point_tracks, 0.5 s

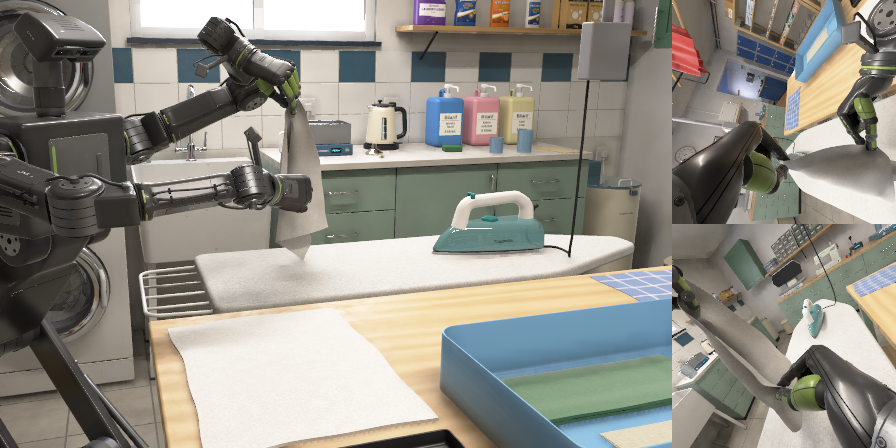R -105 -70 1455, -22 11 97, 97 -6 23, 0, tips 13 42 125, 16 53 126, 7 45 63, -10 43 56, -22 42 51. L -97 -249 1466, 44 73 52, -76 0 65, 0, tips 8 -45 121, 17 -50 123, 7 -45 63, -10 -43 56, -22 -42 51. Camera 462, 1 -97 -24
0: (295.4, 181.1, 1.339)
1: (281.9, 190.9, 1.453)
2: (291.0, 190.5, 1.457)
3: (0.013, 0.042, 0.125)
4: (0.016, 0.053, 0.126)
5: (0.007, 0.045, 0.063)
6: (-0.010, 0.043, 0.056)
7: (-0.022, 0.042, 0.051)
10: (263.2, 61.4, 1.404)
11: (287.1, 109.2, 1.473)
12: (293.7, 108.2, 1.460)
13: (0.008, -0.045, 0.121)
14: (0.017, -0.050, 0.123)
15: (0.007, -0.045, 0.063)
16: (-0.010, -0.043, 0.056)
17: (-0.022, -0.042, 0.051)

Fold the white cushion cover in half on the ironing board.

0: (294.5, 162.8, 1.302)
1: (286.0, 185.8, 1.414)
2: (295.5, 185.2, 1.417)
3: (0.017, 0.063, 0.116)
4: (0.021, 0.032, 0.116)
7: (-0.021, 0.041, 0.051)
10: (275.9, 59.6, 1.424)
11: (295.0, 110.6, 1.483)
12: (302.5, 108.9, 1.473)
13: (0.017, -0.056, 0.117)
14: (0.019, -0.037, 0.117)
